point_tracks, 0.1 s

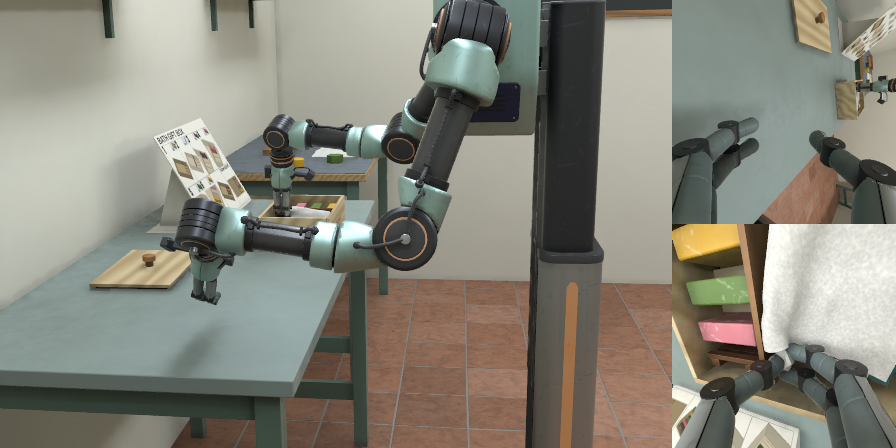R -133 -36 2197, 2 81 59, -15 58 -80, 0, tips 0 -7 143, 12 10 146, -12 1 143. L -217 94 1518, -3 39 92, 27 -88 38, 50, tips 0 34 146, 12 -33 147, -12 -33 147. Base. Camera 563, -2 -97 -24
0: (281.8, 170.6, 2.126)
1: (285.0, 207.1, 2.205)
2: (283.5, 211.5, 2.189)
3: (0.000, -0.007, 0.143)
4: (0.012, 0.010, 0.146)
5: (-0.012, 0.001, 0.143)
10: (207.9, 251.4, 1.407)
11: (221.4, 257.6, 1.531)
12: (208.8, 292.7, 1.505)
13: (0.000, 0.034, 0.146)
14: (0.012, -0.033, 0.147)
15: (-0.012, -0.033, 0.147)
base: (0.000, 0.000, 0.000)

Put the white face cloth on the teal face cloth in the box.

0: (281.5, 171.5, 2.123)
1: (284.5, 207.9, 2.202)
2: (283.0, 212.3, 2.186)
3: (0.000, -0.004, 0.141)
4: (0.012, 0.004, 0.144)
5: (-0.012, 0.004, 0.144)
10: (208.0, 251.4, 1.408)
11: (221.5, 257.5, 1.531)
12: (208.9, 292.6, 1.505)
13: (0.000, 0.035, 0.146)
14: (0.012, -0.032, 0.147)
